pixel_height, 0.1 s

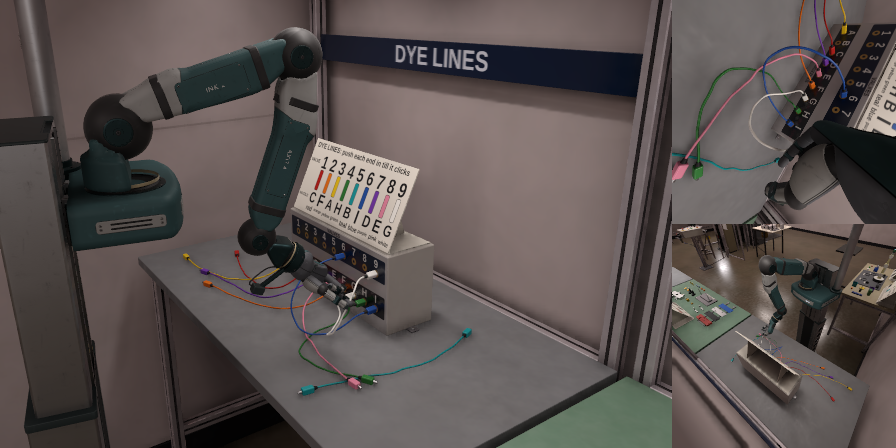R 12 594 1177, 76 52 -39, 23 35 91, 14, tips 15 26 124, 16 67 125, 6 43 74. Base. Camera 737, 0 34 94, 100 1 0

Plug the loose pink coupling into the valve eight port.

R345321118519524497501t500500500i500500500m500500500 B500500500
